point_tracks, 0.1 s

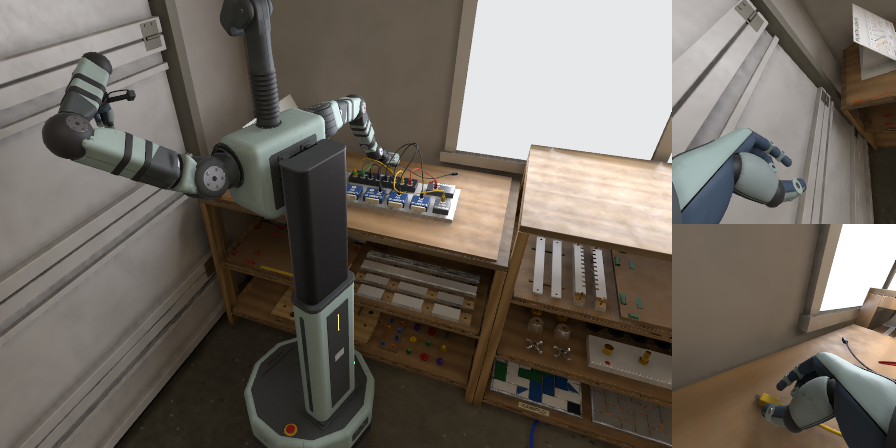R 247 -280 2016, -5 23 97, 99 -9 7, 12, tips 13 22 105, 13 57 105, 5 36 62, -8 34 55. L -627 -255 1231, 3 81 59, 49 50 -72, 11, tips 13 -23 105, 13 -56 105, 5 -36 62, -8 -34 55. Base. Camera 996, -3 -81 -58
0: (393.4, 151.9, 1.900)
1: (385.4, 162.3, 2.015)
2: (392.2, 161.8, 2.017)
3: (0.013, 0.022, 0.105)
4: (0.013, 0.057, 0.105)
5: (0.005, 0.036, 0.062)
6: (-0.008, 0.034, 0.055)
10: (97.0, 90.2, 1.161)
11: (112.5, 134.3, 1.220)
12: (111.1, 130.5, 1.242)
13: (0.013, -0.023, 0.105)
14: (0.013, -0.056, 0.105)
15: (0.005, -0.036, 0.062)
16: (-0.008, -0.034, 0.055)
base: (0.000, 0.000, 0.000)

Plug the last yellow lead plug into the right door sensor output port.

0: (393.1, 154.3, 1.913)
1: (385.1, 164.6, 2.028)
2: (391.8, 164.0, 2.030)
4: (0.013, 0.056, 0.105)
5: (0.005, 0.037, 0.062)
10: (96.9, 90.3, 1.161)
11: (112.4, 134.4, 1.220)
12: (111.1, 130.5, 1.242)
13: (0.014, -0.022, 0.104)
